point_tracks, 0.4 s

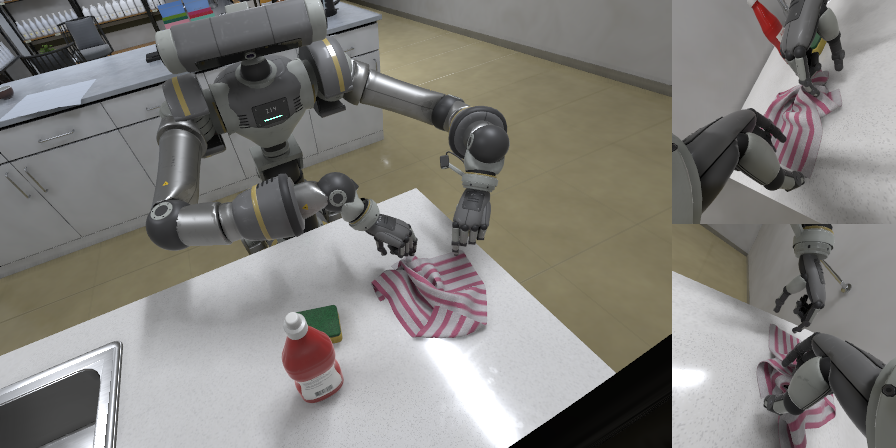R 131 58 710, 21 72 66, 96 -1 -29, 29, tips 12 11 104, 13 68 105, 5 37 62, -8 34 55, -18 33 50. L 260 37 701, 12 75 65, 45 -62 64, 30, tips 12 -10 105, 13 -68 106, 5 -36 62, -8 -34 56, -18 -32 50. Camera 1502, -15 -72 -68
0: (391.1, 208.4, 0.630)
1: (385.1, 250.2, 0.717)
2: (408.4, 250.7, 0.703)
3: (0.012, 0.011, 0.104)
4: (0.013, 0.068, 0.105)
5: (0.005, 0.037, 0.062)
6: (-0.008, 0.034, 0.055)
7: (-0.018, 0.033, 0.050)
10: (466.1, 194.4, 0.623)
11: (461.0, 232.8, 0.717)
12: (455.9, 248.4, 0.685)
13: (0.012, -0.010, 0.105)
14: (0.013, -0.068, 0.106)
15: (0.005, -0.036, 0.062)
16: (-0.008, -0.034, 0.056)
17: (-0.018, -0.032, 0.050)

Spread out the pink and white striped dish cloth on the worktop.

0: (387.9, 209.9, 0.631)
1: (382.4, 251.9, 0.717)
2: (405.2, 250.9, 0.706)
10: (466.8, 195.6, 0.625)
11: (461.6, 233.8, 0.719)
12: (456.4, 249.2, 0.687)
15: (0.005, -0.036, 0.063)
17: (-0.018, -0.032, 0.049)
